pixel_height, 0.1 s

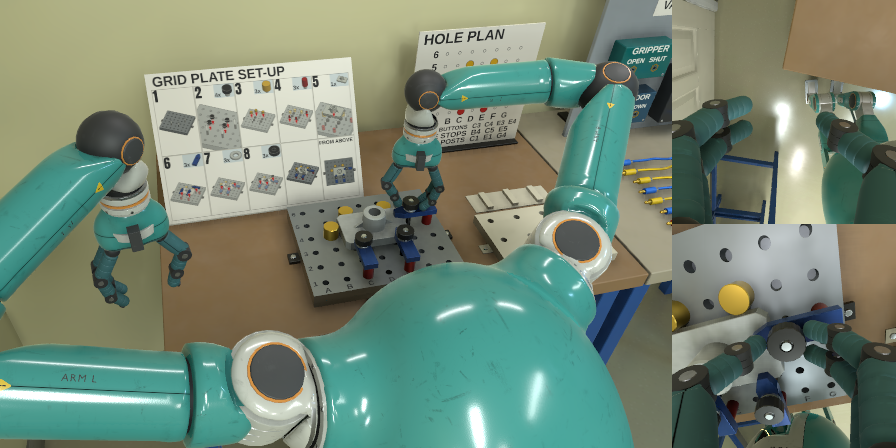R 167 697 891, 0 100 -1, 100 0 4, 31, tips 0 -24 145, 12 24 146, -12 24 146. L -245 599 560, 0 100 0, 92 0 40, 54, tips 0 36 145, 12 -34 146, -12 -35 146. Base. Camera 787, 2 65 76, 100 -3 0

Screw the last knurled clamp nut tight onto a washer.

R409199090500499500503t500498500i500501500m500500500 L146284187500500500501t500501500i500500500m500499500 B500500500
